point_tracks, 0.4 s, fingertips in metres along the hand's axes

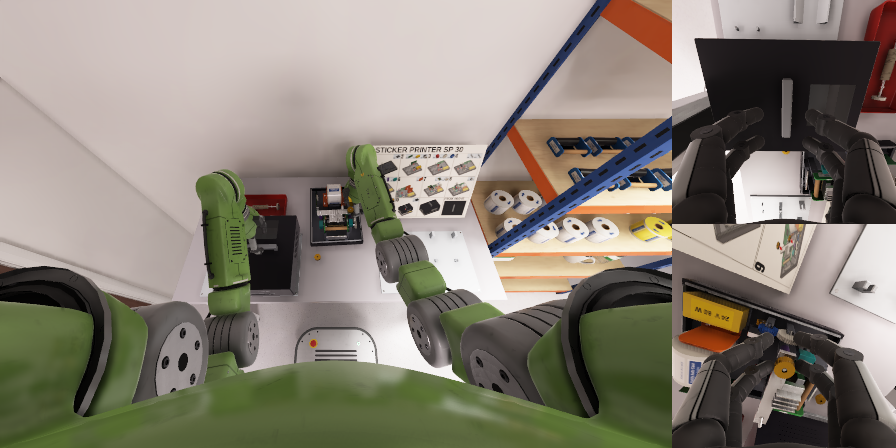R 72 -61 865, -1 50 87, 41 79 -45, 21, tips 18 -18 147, 18 19 147, -18 20 147, -18 -20 147. L -252 50 709, 0 50 87, 0 -87 50, 46, tips 18 31 147, 18 -31 147, -18 -31 146, -18 31 147. Base. Head 0 60. Camera 827, 0 -50 -87
0: (356.5, 187.3, 0.761)
1: (351.4, 203.1, 0.874)
2: (356.1, 211.2, 0.855)
3 thumb: (0.018, -0.018, 0.147)
4 index: (0.018, 0.019, 0.147)
5 middle: (-0.018, 0.020, 0.147)
6 ring: (-0.018, -0.020, 0.147)
10: (241.7, 219.6, 0.604)
11: (257.2, 229.7, 0.725)
12: (253.6, 248.6, 0.692)
13 thumb: (0.018, 0.031, 0.147)
14 index: (0.018, -0.031, 0.147)
15 middle: (-0.018, -0.031, 0.146)
16 ring: (-0.018, 0.031, 0.147)
base: (0.000, 0.000, 0.000)
head: (0.002, 1.048)

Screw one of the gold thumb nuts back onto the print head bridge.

0: (356.5, 187.3, 0.761)
1: (352.3, 204.5, 0.871)
2: (355.3, 209.7, 0.859)
3 thumb: (0.018, -0.010, 0.147)
4 index: (0.018, 0.011, 0.147)
5 middle: (-0.018, 0.019, 0.147)
6 ring: (-0.018, -0.019, 0.147)
10: (241.7, 219.7, 0.604)
11: (257.2, 229.7, 0.725)
12: (253.5, 248.7, 0.692)
13 thumb: (0.018, 0.030, 0.147)
14 index: (0.018, -0.031, 0.146)
15 middle: (-0.018, -0.032, 0.146)
16 ring: (-0.018, 0.032, 0.147)
